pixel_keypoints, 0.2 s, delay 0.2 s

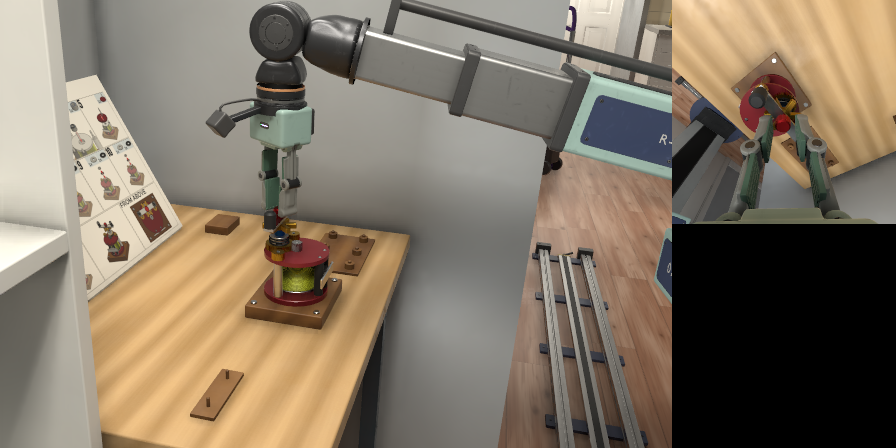R -78 -31 927, -5 93 36, -67 -30 68, 25. Base. Camera 466, 4 -93 -36

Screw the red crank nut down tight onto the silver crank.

R444337500459466519427464481 B500500500
